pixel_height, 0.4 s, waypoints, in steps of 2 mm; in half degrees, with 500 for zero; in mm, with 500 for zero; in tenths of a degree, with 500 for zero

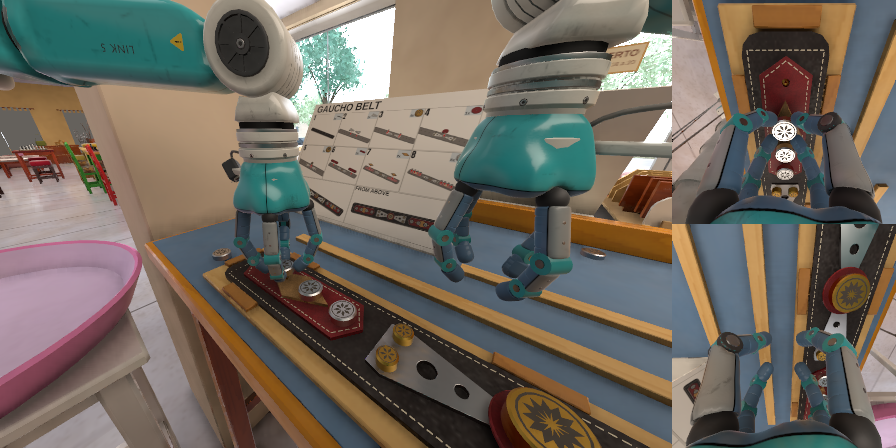R 137 116 176, 0 100 0, -100 0 -8, 40, tips 0 -27 123, 27 0 123, 0 27 123, -27 0 123. L -68 153 242, 0 100 0, -8 0 100, 26, tips 0 20 123, 19 0 123, 0 -19 123, -20 0 123. Base. Camera 1058, 0 38 92, 100 0 0

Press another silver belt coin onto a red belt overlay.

R484266471500500500501t500500501i500500500m500501500r500500500 L282263451500500500485t500498500i496500498m500505498r505500498 B500500500
